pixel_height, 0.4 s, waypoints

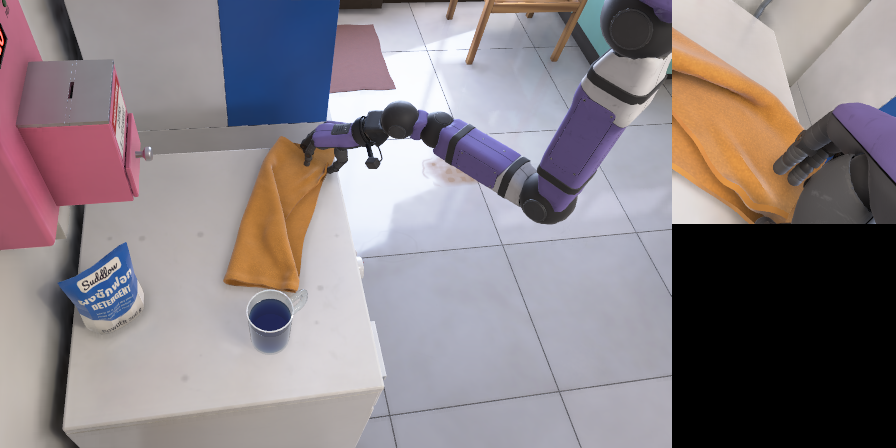R 55 985 860, -19 98 5, -95 -19 26, 38, tips 15 21 122, 21 74 123, 4 74 123, -13 75 120, -27 76 107. Base. Camera 1009, 8 81 58, 100 -9 0

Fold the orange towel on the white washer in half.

R319164024500500500488t500506500i500491500m500495500r500494500l500495500 B500500500
